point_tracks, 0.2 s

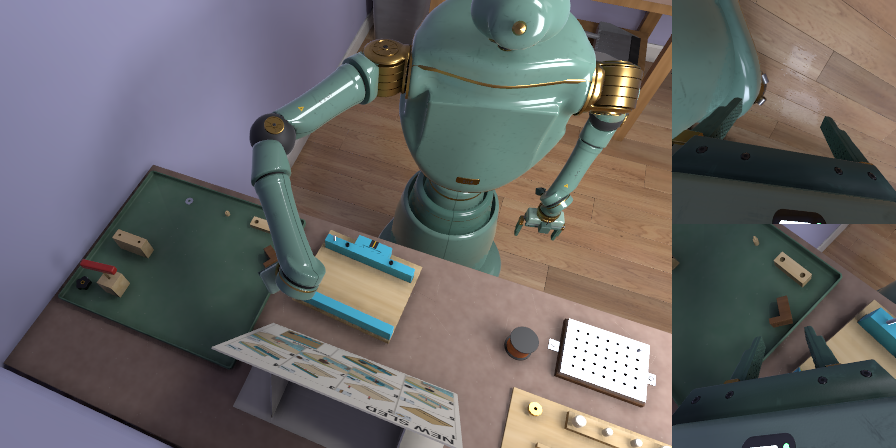R -125 93 1093, -29 0 96, 84 -48 26, 56. L 677 34 1672, 3 53 85, 99 13 -12, 110. Base. Camera 1871, -3 -53 -85
0: (289.8, 269.7, 0.979)
1: (263.9, 273.6, 1.084)
2: (293.6, 256.4, 1.103)
10: (545.6, 213.8, 1.570)
11: (553.7, 235.5, 1.665)
12: (514.3, 230.6, 1.680)
base: (0.000, 0.000, 0.000)

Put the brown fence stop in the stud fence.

0: (290.3, 270.8, 0.983)
1: (263.4, 274.6, 1.087)
2: (292.9, 257.4, 1.107)
10: (545.6, 213.8, 1.571)
11: (553.7, 235.5, 1.665)
12: (514.3, 230.6, 1.680)
